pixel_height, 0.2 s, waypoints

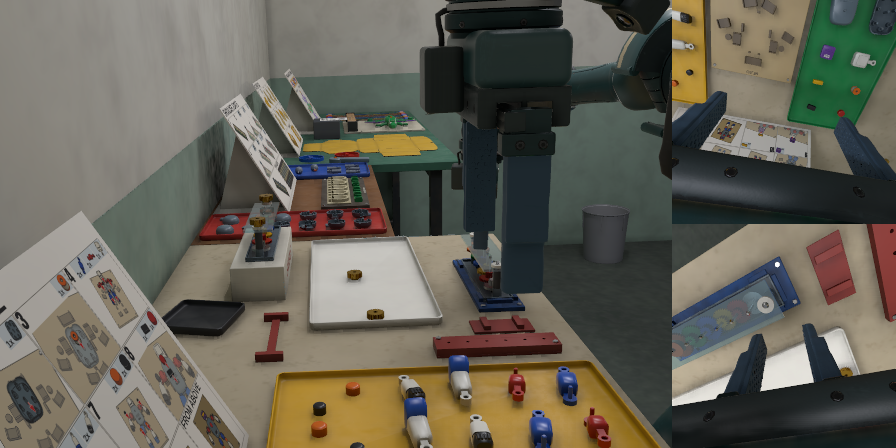R 212 314 1061, 0 100 0, -22 0 -98, 38. L 93 123 414, 0 100 0, -1 0 -100, 110. Base. Camera 429, -1 26 97, 100 4 0

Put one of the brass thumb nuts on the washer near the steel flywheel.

R465239113500519500500 L497237305 B500500500
